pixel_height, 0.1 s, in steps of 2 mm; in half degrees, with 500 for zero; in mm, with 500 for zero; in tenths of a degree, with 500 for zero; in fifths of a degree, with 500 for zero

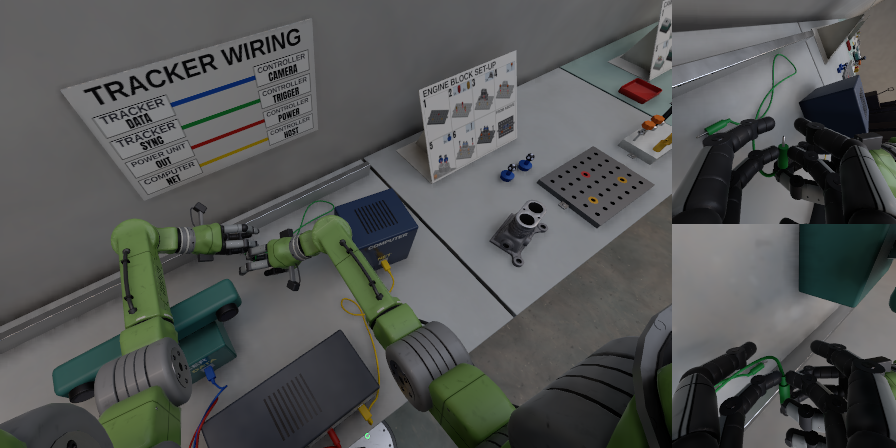R -200 731 386, -77 64 6, -62 -72 -33, 59, tips 18 -38 147, 18 38 147, -18 8 143, -18 -10 144. L -215 706 443, 73 58 37, 67 -72 -18, 20, tips 18 18 146, 18 -18 146, -18 -12 145, -18 12 145. Base. Head -6 55. Camera 1670, 0 82 57, 100 0 0

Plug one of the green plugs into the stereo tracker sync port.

R255264470500500500501t500500500i500500500m500486493r500515492 L250239482500500500499i500500500m500499498r500501498 B500500500 E500500
